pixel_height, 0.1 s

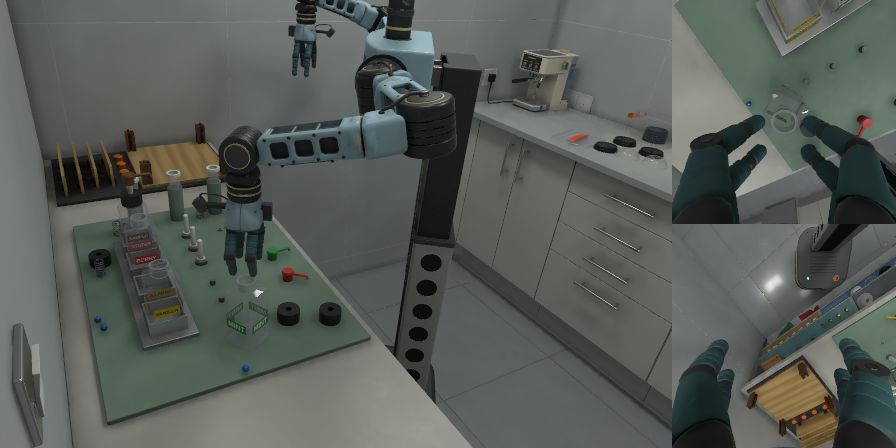R -78 356 1665, 0 100 0, -14 0 -99, 112, tips 19 -66 131, 19 66 131, -19 66 131, -19 -66 131. L -137 534 810, 0 100 0, 4 0 100, 38, tips 19 27 131, 19 -27 131, -19 -28 131, -19 27 131. Base. Camera 736, 3 48 88, 100 -6 0

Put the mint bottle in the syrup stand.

R304067380 L246274168500500500501t500500500i500500500m500500500r500500500 B500500500
